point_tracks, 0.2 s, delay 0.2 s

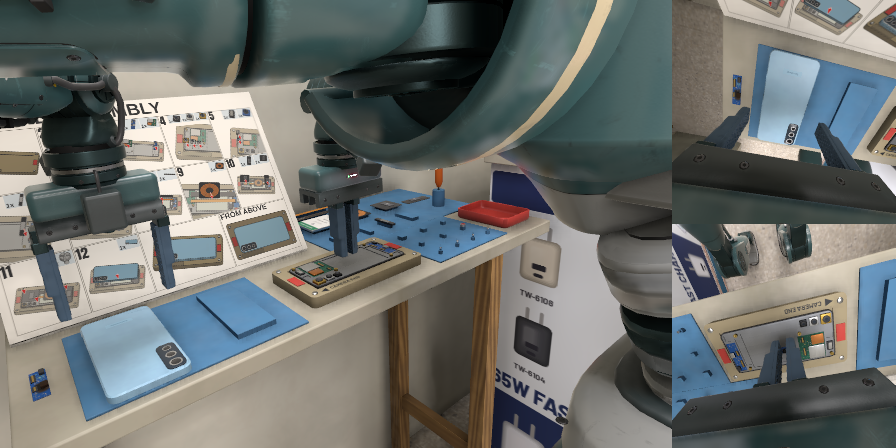R 14 32 624, 7 95 31, -79 24 -56, 8. L -231 71 460, 6 95 31, 79 -23 56, 92. Base. Camera 271, -6 -95 -31
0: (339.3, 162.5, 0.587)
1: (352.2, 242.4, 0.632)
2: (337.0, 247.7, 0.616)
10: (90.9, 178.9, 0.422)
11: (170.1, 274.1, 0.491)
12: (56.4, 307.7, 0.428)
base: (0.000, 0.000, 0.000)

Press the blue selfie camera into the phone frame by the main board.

0: (310.3, 169.7, 0.562)
1: (324.7, 252.7, 0.607)
2: (309.8, 257.8, 0.592)
